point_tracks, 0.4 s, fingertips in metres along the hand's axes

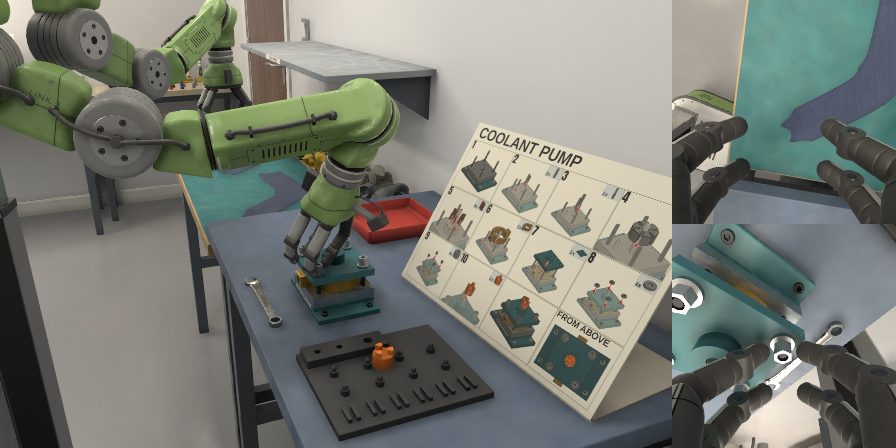R -39 53 895, -31 79 53, -53 33 -78, 19, tips 18 -18 147, 18 17 146, -18 18 146, -18 -18 147. L -276 -253 1445, 1 93 38, 86 -20 47, 55, tips 19 35 146, 18 -36 146, -18 -35 147, -18 35 146. Base. Camera 481, -1 -93 -38
0: (333.7, 194.1, 0.831)
1: (317.1, 252.1, 0.911)
2: (302.9, 261.5, 0.880)
3 thumb: (0.018, -0.018, 0.147)
4 index: (0.018, 0.017, 0.146)
5 middle: (-0.018, 0.018, 0.146)
6 ring: (-0.018, -0.018, 0.147)
10: (221.1, 73.5, 1.400)
11: (239.1, 120.6, 1.463)
12: (211.0, 124.2, 1.428)
13 thumb: (0.019, 0.035, 0.146)
14 index: (0.018, -0.036, 0.146)
15 middle: (-0.018, -0.035, 0.147)
16 ring: (-0.018, 0.035, 0.146)
base: (0.000, 0.000, 0.000)

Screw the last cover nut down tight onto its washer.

0: (335.5, 187.7, 0.858)
1: (305.0, 255.0, 0.901)
2: (313.5, 265.3, 0.867)
5 middle: (-0.018, 0.017, 0.147)
10: (221.2, 73.6, 1.400)
11: (239.2, 120.6, 1.463)
12: (211.1, 124.2, 1.428)
